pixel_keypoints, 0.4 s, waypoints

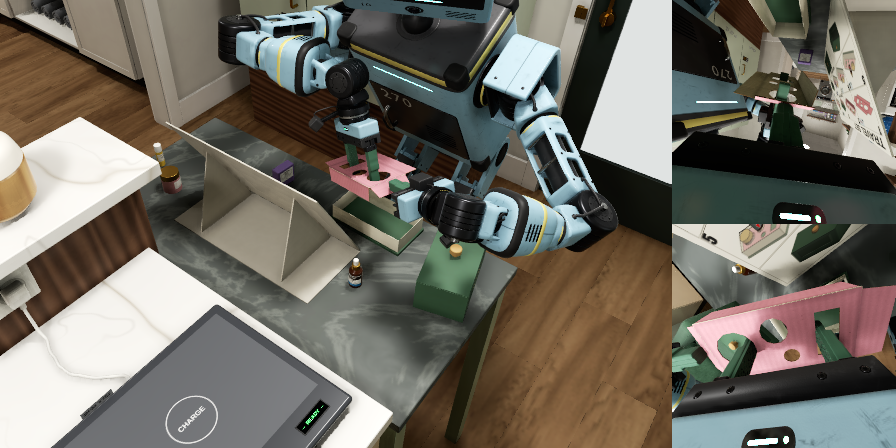R 62 -112 1318, 19 89 41, -46 -29 84, 75. L 120 -76 1208, -46 -31 83, -87 34 -36, 0. Base. Camera 1022, 0 -71 -70

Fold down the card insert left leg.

R518343500537428503518416497 L593475512553452511562447511 B500500500
